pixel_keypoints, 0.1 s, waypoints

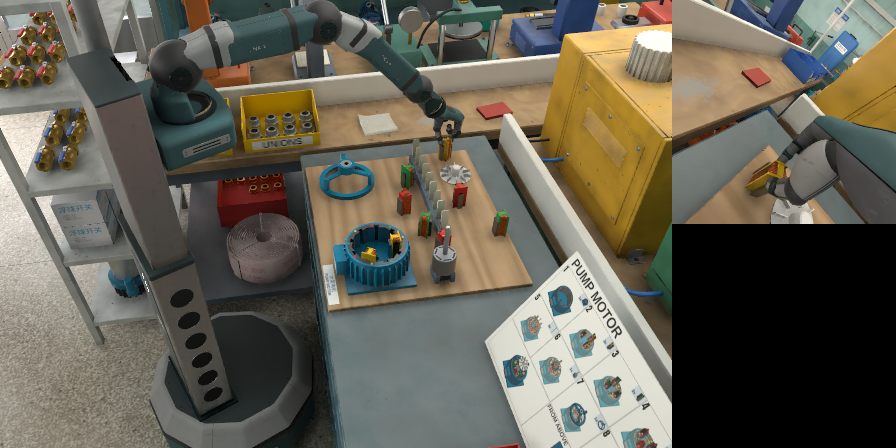R 330 -252 1775, 3 71 70, 94 -26 22, 10, tips 15 28 124, 16 62 125, 6 44 65. Base. Camera 1113, -4 -73 -68

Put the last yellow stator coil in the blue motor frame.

R613338485606373502613374497t501507499i501493498m500501498 B500500500
